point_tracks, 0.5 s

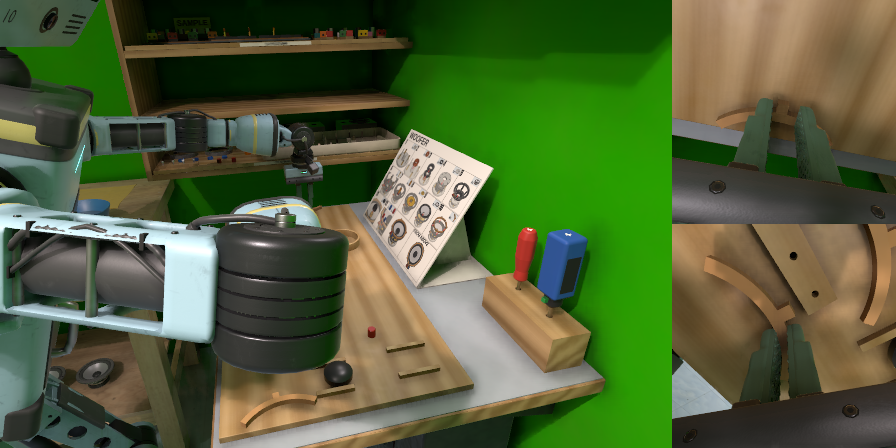R -100 202 683, 3 90 43, 99 3 -12, 8. L -95 -67 1240, 4 91 42, -97 13 -19, 20. Base. Camera 505, -3 -91 -42
0: (270.4, 281.9, 0.632)
1: (269.1, 339.9, 0.685)
2: (284.9, 340.9, 0.681)
10: (301.7, 164.6, 1.189)
11: (298.2, 202.5, 1.236)
12: (310.8, 201.0, 1.243)
base: (0.000, 0.000, 0.000)

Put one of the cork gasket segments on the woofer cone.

0: (271.3, 216.6, 0.633)
1: (272.1, 279.4, 0.686)
2: (283.0, 280.9, 0.681)
10: (301.6, 164.4, 1.189)
11: (298.1, 202.3, 1.236)
12: (310.7, 200.8, 1.243)
